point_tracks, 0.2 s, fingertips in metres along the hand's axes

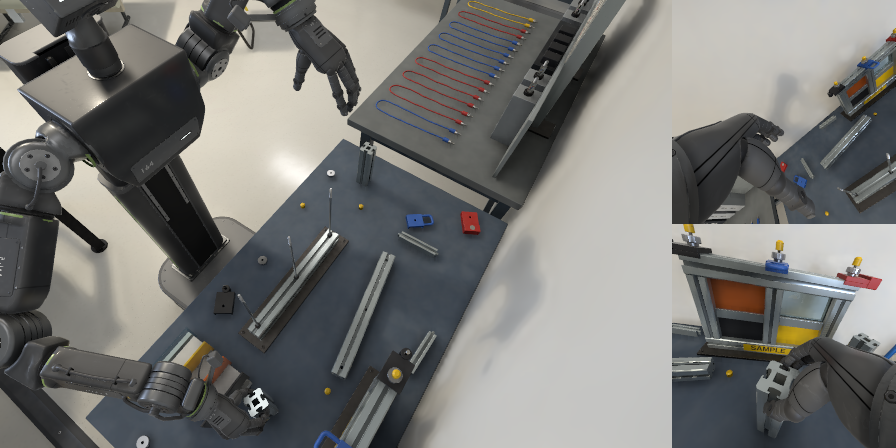R -161 375 731, 39 19 90, 59 70 -40, 34, tips 13 12 104, 20 58 105, 5 58 105, -8 34 54, -18 33 49. L -25 -214 595, -3 51 86, -83 -49 26, 81, tips 13 10 103, 18 -89 104, 3 -90 105, -11 -90 102, -24 -88 86. Base. Camera 965, 2 -51 -86
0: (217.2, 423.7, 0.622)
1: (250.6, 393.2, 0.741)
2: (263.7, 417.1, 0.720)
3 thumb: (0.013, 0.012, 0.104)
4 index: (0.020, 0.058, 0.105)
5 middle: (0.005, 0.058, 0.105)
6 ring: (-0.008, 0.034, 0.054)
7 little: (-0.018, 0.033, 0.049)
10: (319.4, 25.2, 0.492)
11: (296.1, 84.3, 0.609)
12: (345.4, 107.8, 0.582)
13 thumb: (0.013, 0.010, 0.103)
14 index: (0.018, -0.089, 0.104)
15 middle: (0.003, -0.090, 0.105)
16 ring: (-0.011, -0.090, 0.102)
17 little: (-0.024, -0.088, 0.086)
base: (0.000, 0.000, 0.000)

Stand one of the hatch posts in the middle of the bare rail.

0: (215.1, 421.5, 0.608)
1: (251.4, 394.3, 0.724)
2: (260.9, 411.5, 0.709)
3 thumb: (0.014, 0.030, 0.101)
4 index: (0.019, 0.046, 0.103)
5 middle: (0.005, 0.048, 0.102)
6 ring: (-0.008, 0.034, 0.053)
7 little: (-0.017, 0.033, 0.047)
10: (319.3, 25.0, 0.492)
11: (296.1, 84.1, 0.609)
12: (345.3, 107.6, 0.582)
